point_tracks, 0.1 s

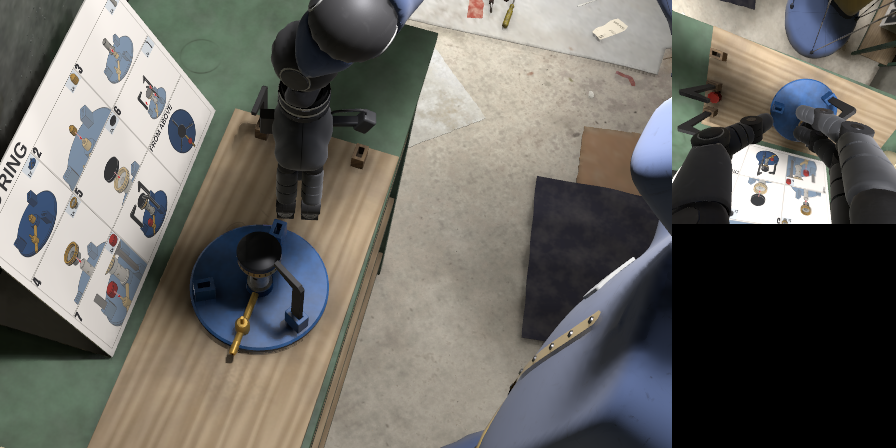R -48 -50 1431, -6 50 86, -2 87 -50, 28, tips 0 -26 177, 15 25 178, -15 24 178. Camera 1428, 6 -48 -88
0: (301.1, 130.4, 1.327)
1: (298.4, 168.3, 1.443)
2: (297.1, 200.0, 1.419)
3: (0.000, -0.026, 0.177)
4: (0.015, 0.025, 0.178)
5: (-0.015, 0.024, 0.178)

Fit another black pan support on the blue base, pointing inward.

0: (303.0, 108.1, 1.344)
1: (295.0, 146.8, 1.459)
2: (304.7, 177.2, 1.437)
